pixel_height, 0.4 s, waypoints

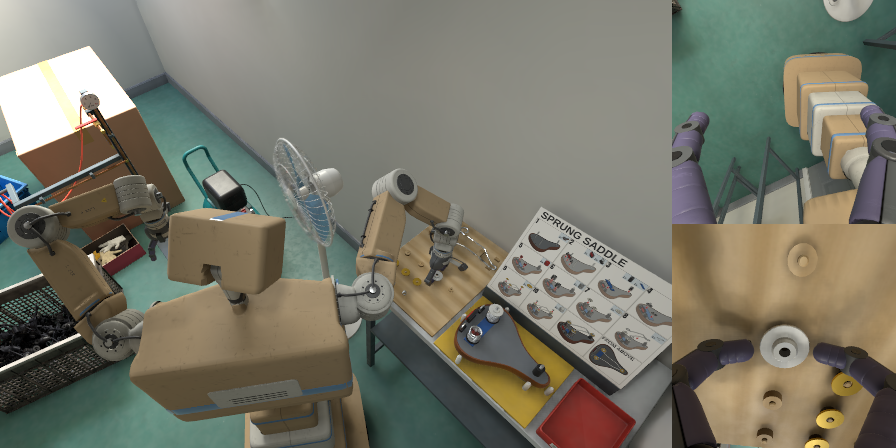R 263 1187 727, 0 100 0, -67 0 -74, 45, tips 0 -32 130, 0 31 131. L -528 939 682, 0 100 0, 99 0 13, 126, tips 0 75 146, 0 -74 147. Base. Camera 1203, -5 77 63, 100 7 0

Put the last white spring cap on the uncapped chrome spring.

R436275016500500500492t500503500i500495500 L177253264 B500500500
